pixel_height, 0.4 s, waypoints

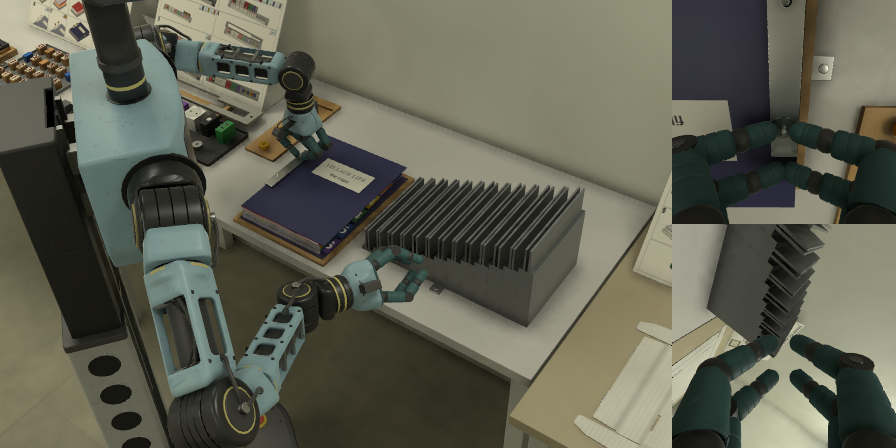R 62 1041 1027, 86 14 48, -22 -76 61, 9, tips 19 -13 131, 19 13 131, -19 13 131, -19 -13 131. L -146 1167 1519, 0 100 0, -79 0 61, 7, tips 19 11 109, 19 -13 109, -19 -6 108, -19 7 108. Base. Camera 1211, -5 67 74, 100 7 0

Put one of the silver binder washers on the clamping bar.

R412267170500500500499t500501500i500499500m500500500r500501500 L305156044500501499502t500502500i500498500m500498500r500502500 B500500500
